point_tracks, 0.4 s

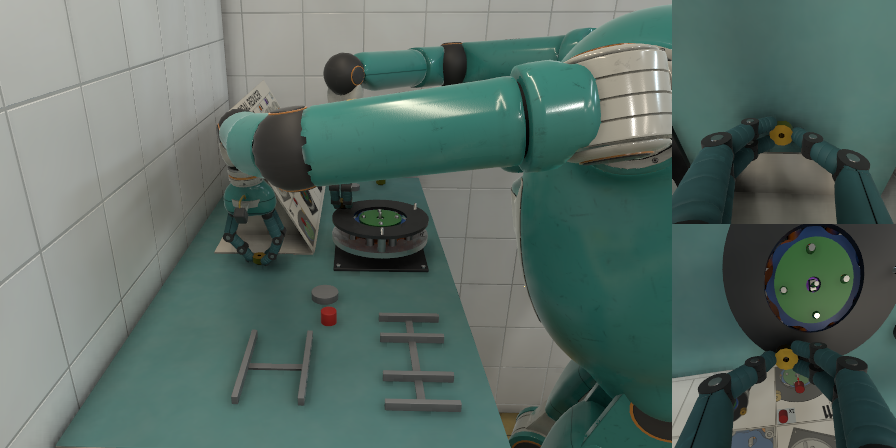R 15 -49 1030, 1 92 39, -15 39 -91, 15, tips 0 -16 145, 12 16 146, -12 16 146. L -143 55 972, 5 88 47, -99 0 12, 15, tips 0 16 144, 12 -16 146, -12 -17 146. Base. Camera 452, 0 -92 -39
0: (342.9, 136.6, 0.983)
1: (344.1, 194.4, 1.046)
2: (341.7, 200.6, 1.014)
3: (0.000, -0.016, 0.145)
4: (0.012, 0.016, 0.146)
5: (-0.012, 0.016, 0.146)
10: (248.2, 193.7, 0.916)
11: (247.4, 253.1, 0.974)
12: (266.0, 253.3, 0.970)
13: (0.000, 0.016, 0.144)
14: (0.012, -0.016, 0.146)
15: (-0.012, -0.017, 0.146)
base: (0.000, 0.000, 0.000)

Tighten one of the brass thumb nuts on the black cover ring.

0: (343.2, 136.7, 0.982)
1: (347.7, 196.9, 1.033)
2: (338.5, 198.5, 1.025)
3: (0.000, -0.008, 0.142)
4: (0.012, 0.010, 0.144)
5: (-0.012, 0.008, 0.144)
10: (248.2, 193.8, 0.916)
11: (251.3, 253.2, 0.974)
12: (262.0, 253.3, 0.971)
13: (0.000, -0.002, 0.136)
14: (0.012, -0.003, 0.141)
15: (-0.012, -0.002, 0.140)
